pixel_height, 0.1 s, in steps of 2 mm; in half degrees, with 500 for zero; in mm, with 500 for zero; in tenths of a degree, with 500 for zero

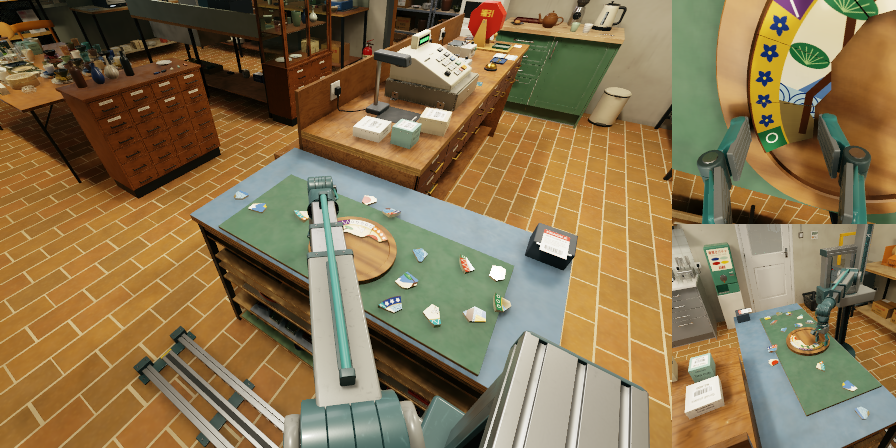R -46 753 722, 0 100 0, 99 0 -16, 56. Base. Camera 1601, 0 68 74, 100 0 0

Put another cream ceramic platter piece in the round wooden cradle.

R321241426500500500508 B500500500
